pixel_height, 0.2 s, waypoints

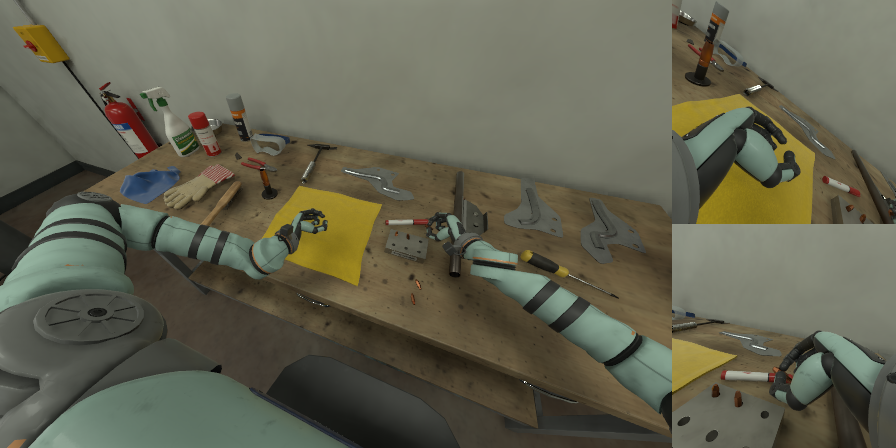R 251 490 415, -53 68 50, 38 -34 86, 0, tips 15 30 90, 16 46 91, 5 37 54. L -34 453 415, 93 20 30, 32 -11 -94, 6, tips 14 -26 91, 15 -52 92, 6 -37 62. Base. Head 22 46. Camera 708, -1 75 66, 100 2 0

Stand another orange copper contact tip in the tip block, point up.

R425227218505514512501t501502499i500497498m500500500 L325219254500500500499t500500500i500500500m500500499 B500500500
